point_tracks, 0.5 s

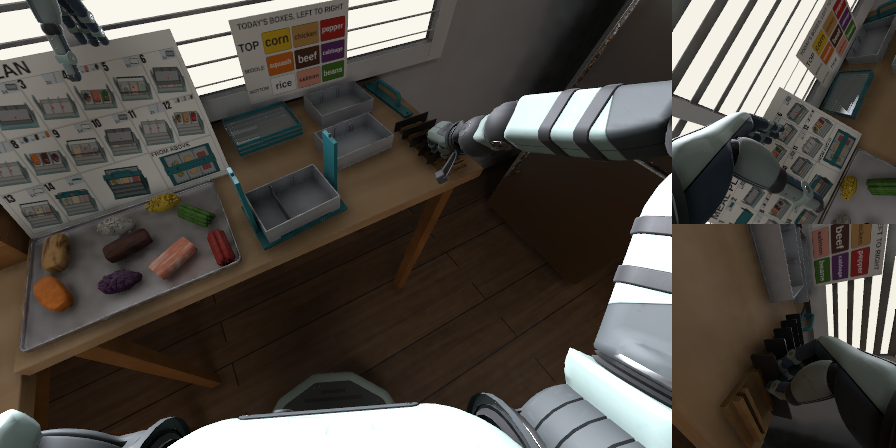R 259 -177 690, 37 24 90, -50 -76 41, 1, tips 13 31 105, 20 45 105, 6 44 106, -8 33 55. L -330 -226 371, 0 57 82, 16 81 -56, 81, tips 13 10 103, 18 -89 104, 3 -89 105, -11 -90 102. Base. Head -4 55. Camera 502, 0 -57 -82
0: (438.4, 124.1, 0.582)
1: (442.8, 154.0, 0.686)
2: (437.2, 148.4, 0.695)
3: (0.013, 0.031, 0.105)
4: (0.020, 0.045, 0.105)
5: (0.006, 0.044, 0.106)
6: (-0.008, 0.033, 0.055)
10: (-4.8, -79.4, 0.273)
11: (71.5, 71.9, 0.343)
12: (97.5, 36.3, 0.399)
13: (0.013, 0.010, 0.103)
14: (0.018, -0.089, 0.104)
15: (0.003, -0.089, 0.105)
16: (-0.011, -0.090, 0.102)
base: (0.000, 0.000, 0.000)
head: (-0.065, 0.965)

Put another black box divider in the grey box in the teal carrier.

0: (440.4, 118.5, 0.570)
1: (444.5, 149.7, 0.674)
2: (439.0, 144.3, 0.682)
3: (0.014, 0.044, 0.100)
4: (0.019, 0.042, 0.103)
5: (0.005, 0.038, 0.103)
6: (-0.008, 0.033, 0.052)
10: (-4.6, -79.2, 0.273)
11: (71.6, 71.9, 0.343)
12: (97.6, 36.3, 0.400)
